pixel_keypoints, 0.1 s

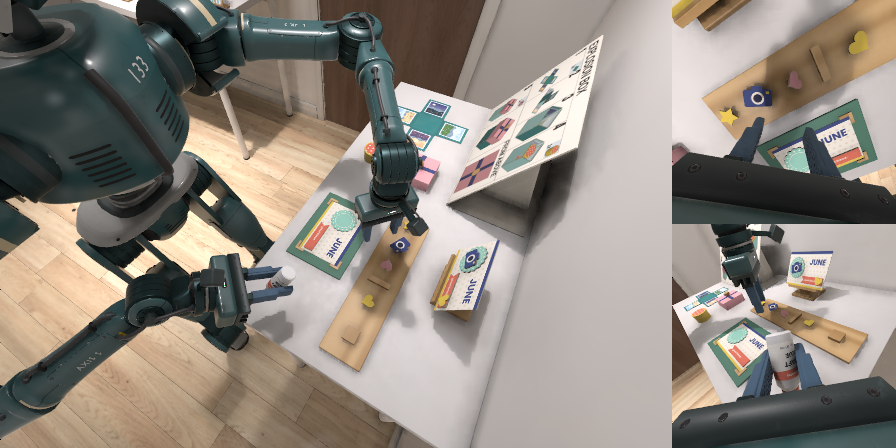R -98 105 563, 86 -4 51, 34 79 -51, 29. L 96 16 663, 1 54 84, -95 26 -15, 52. Base. Camera 634, -2 -54 -84

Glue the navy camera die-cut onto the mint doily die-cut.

R377598500443569498450600503 L560463504537522500566504506 B500500500
